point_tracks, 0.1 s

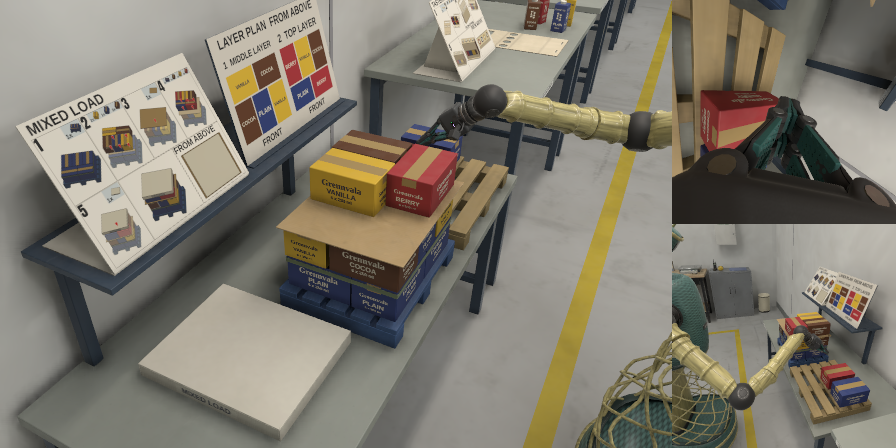R 259 -245 1753, -65 35 67, -59 -80 -16, 0. Base. Camera 1040, 0 -83 -56
0: (456.3, 119.5, 1.673)
1: (425.8, 141.5, 1.755)
2: (421.9, 135.9, 1.752)
base: (0.000, 0.000, 0.000)

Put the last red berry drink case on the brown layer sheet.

0: (441.3, 116.7, 1.715)
1: (413.7, 140.1, 1.798)
2: (409.6, 134.8, 1.796)
